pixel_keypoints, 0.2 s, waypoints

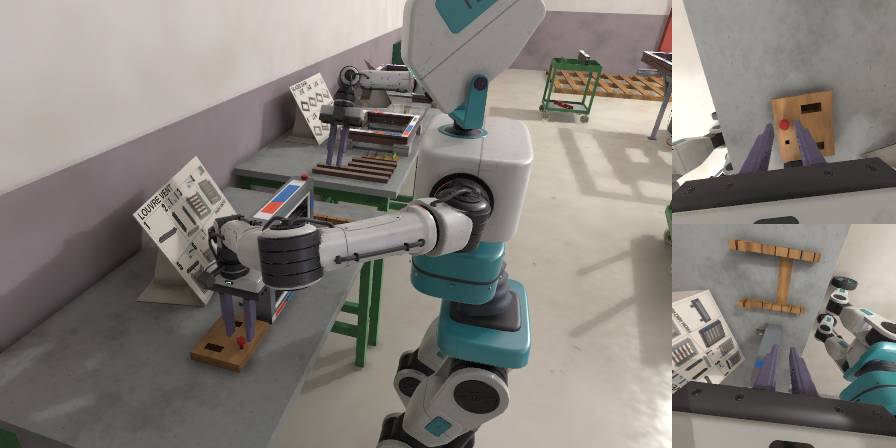R -6 -190 1395, -17 99 1, 95 17 -26, 20. L -214 242 1023, -2 88 47, -95 -17 26, 38. Base. Camera 772, 2 -88 -47

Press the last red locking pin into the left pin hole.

R504348500 L400598502393658502416667502 B500500500
